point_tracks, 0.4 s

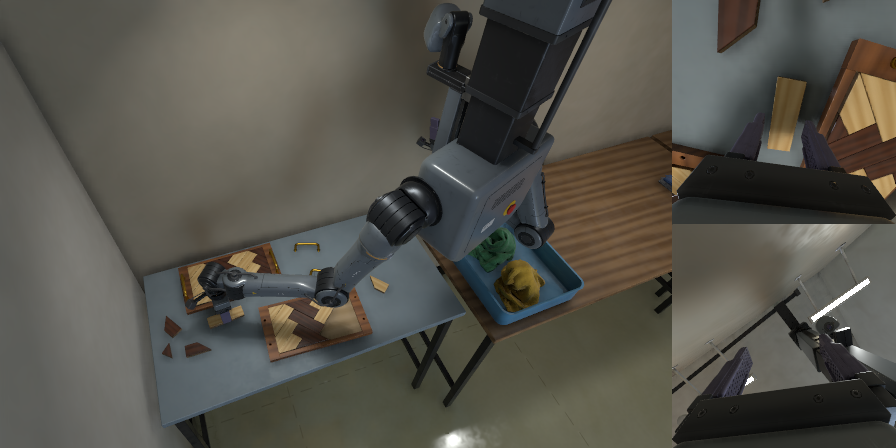R 342 -347 1319, -18 -68 -71, -69 60 -40, 94. L -374 294 1406, -3 66 75, -42 -69 59, 52. Camera 1305, 4 -66 -75
0: (443.7, 143.4, 1.405)
1: (454.6, 103.4, 1.342)
2: (433.2, 121.5, 1.296)
10: (216.9, 291.5, 1.316)
11: (220.4, 302.3, 1.427)
12: (226.2, 319.9, 1.384)

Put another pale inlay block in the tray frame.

0: (443.8, 143.4, 1.405)
1: (454.6, 103.4, 1.342)
2: (433.3, 121.5, 1.296)
10: (217.7, 293.1, 1.323)
11: (221.0, 303.7, 1.434)
12: (226.8, 321.2, 1.392)
